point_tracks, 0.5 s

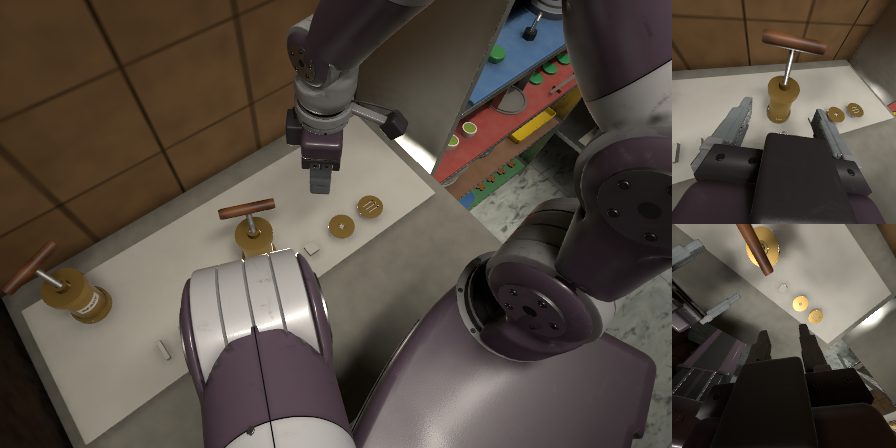R -22 -77 626, -6 46 89, 3 -89 46, 42. L -120 80 686, -27 -59 76, 96 -22 17, 86. Base. Camera 822, 5 -46 -89
0: (322.5, 115.5, 0.520)
1: (318.9, 188.7, 0.612)
2: (321.0, 153.7, 0.640)
10: (272.3, 330.4, 0.595)
11: (292.9, 264.9, 0.696)
12: (227.7, 280.3, 0.677)
base: (0.000, 0.000, 0.000)

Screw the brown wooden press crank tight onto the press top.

0: (321.6, 115.4, 0.520)
1: (318.7, 188.6, 0.612)
2: (320.8, 153.5, 0.641)
10: (271.4, 330.3, 0.583)
11: (293.1, 266.5, 0.687)
12: (227.2, 282.2, 0.669)
